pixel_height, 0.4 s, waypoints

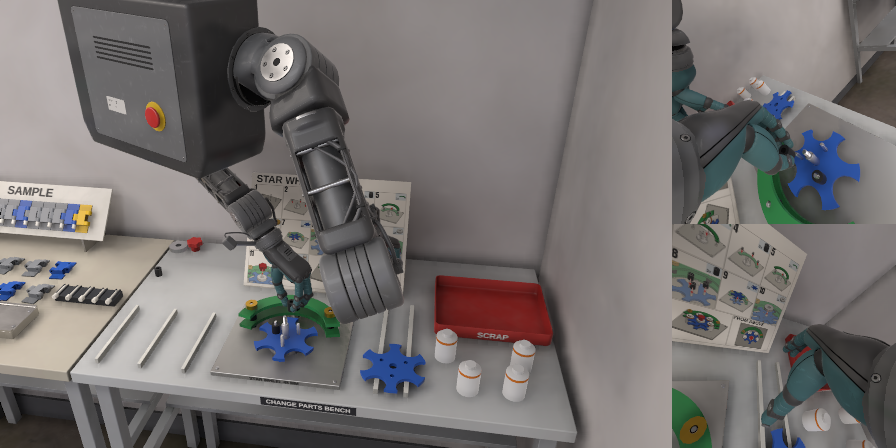R 90 718 1086, 1 100 1, 63 -1 78, 96, tips 15 -9 124, 23 103 125, 6 104 125, -10 40 66. L -101 758 1038, 0 100 0, -88 0 47, 10, tips 15 -34 124, 24 -58 126, 6 -59 125, -10 -42 56. Base. Camera 860, 0 48 88, 100 0 0

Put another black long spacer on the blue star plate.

R376274142500500500500t500500500i500500500m500501500r500500499 L297313076500501500490t502488497i499506498m500506497r500500500 B500500500
